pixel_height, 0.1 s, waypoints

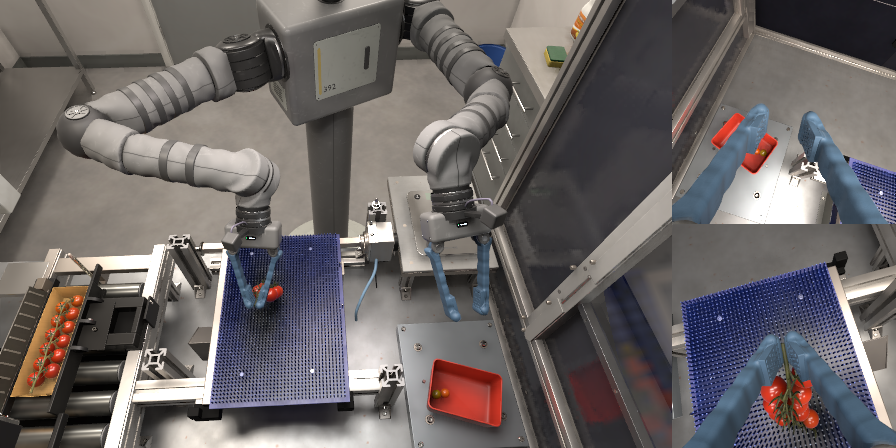R -159 743 341, -3 79 -61, -100 0 6, 3. L 210 610 268, 17 68 -72, -97 0 -23, 31. Camera 1033, 0 82 58, 100 0 0

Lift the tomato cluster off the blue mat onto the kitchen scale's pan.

R254292306506504500497 L474286473497509500500
